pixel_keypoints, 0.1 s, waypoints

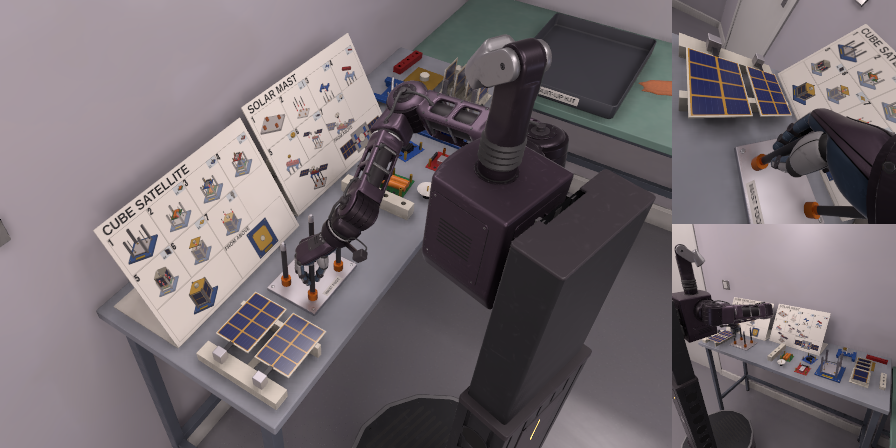R -50 114 1325, 0 70 71, -99 8 -8, 3, tips 12 31 105, 20 49 106, 5 43 105, -8 36 47, -18 35 43. Base. Camera 1099, 0 -70 -71

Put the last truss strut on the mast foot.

R474519498482576498468579498t500496500i500503500m500504500r500500500l500500500
